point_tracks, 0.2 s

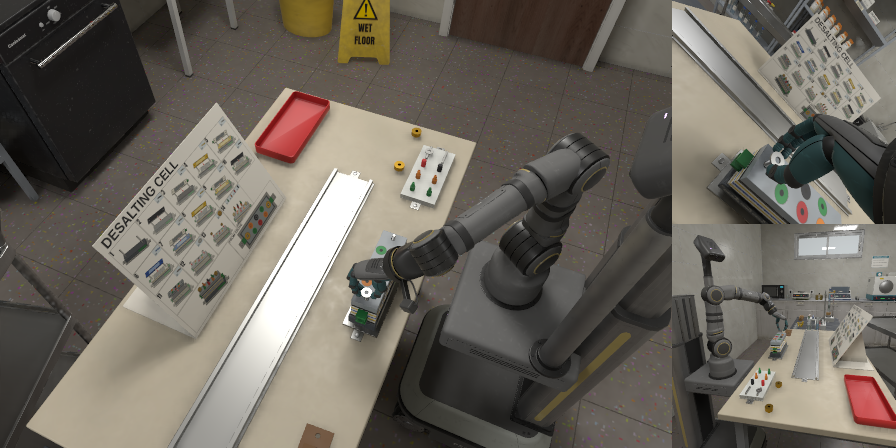R 60 135 1032, 0 60 80, -91 -33 24, 17, tips 13 24 104, 20 52 106, 5 54 105. Base. Camera 1033, 0 -60 -80
0: (368.5, 258.2, 0.936)
1: (373.8, 294.3, 1.028)
2: (356.7, 287.7, 1.037)
3: (0.013, 0.024, 0.104)
4: (0.020, 0.052, 0.106)
5: (0.005, 0.054, 0.105)
base: (0.000, 0.000, 0.000)

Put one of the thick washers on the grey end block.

0: (369.3, 259.6, 0.939)
1: (373.2, 295.6, 1.031)
2: (357.3, 289.4, 1.039)
3: (0.013, 0.025, 0.104)
4: (0.020, 0.051, 0.105)
5: (0.005, 0.053, 0.104)
